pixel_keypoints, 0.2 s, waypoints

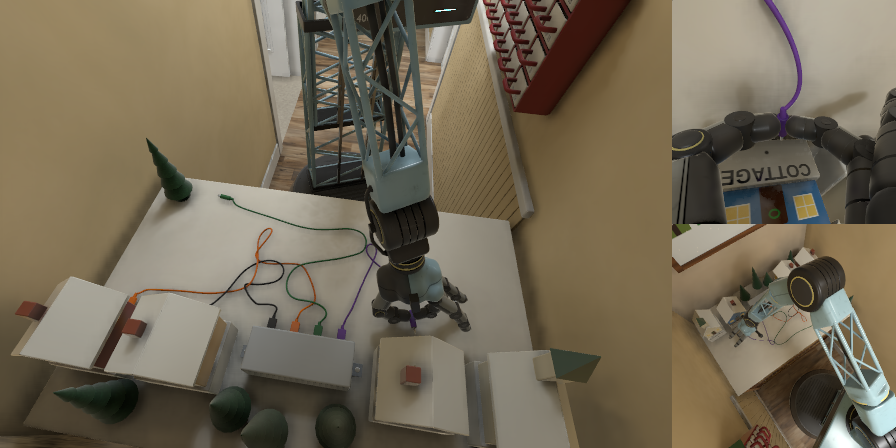R 158 192 647, 22 73 65, 98 -17 -14, 4, tips 0 -16 158, 30 107 171, 0 11 160, -30 95 176. Base. Camera 676, 2 -54 -84

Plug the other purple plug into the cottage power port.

R571595498569650495578650494t500512492i500502499m500482488r500500500 B500500500
